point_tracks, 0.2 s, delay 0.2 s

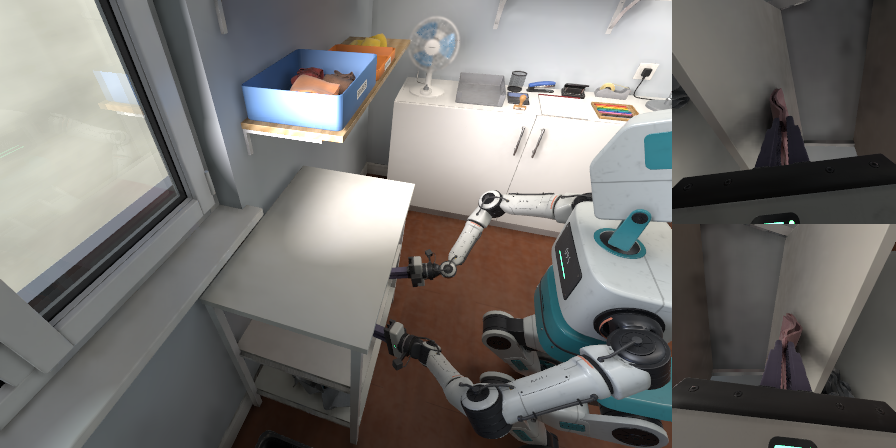R 179 201 1328, -95 11 29, 27 74 61, 8. L 86 352 1167, -78 -18 60, -22 -82 -53, 10. Base. Camera 1545, -2 -75 -66
0: (410.0, 271.2, 1.293)
1: (378.9, 271.0, 1.319)
2: (380.2, 275.4, 1.336)
10: (389.1, 335.9, 1.094)
11: (358.5, 320.0, 1.159)
12: (360.1, 325.6, 1.174)
base: (0.000, 0.000, 0.000)

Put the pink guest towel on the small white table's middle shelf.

0: (413.3, 272.9, 1.289)
1: (382.2, 272.8, 1.318)
2: (383.4, 276.9, 1.333)
10: (391.4, 337.4, 1.091)
11: (361.0, 321.7, 1.159)
12: (362.4, 326.4, 1.172)
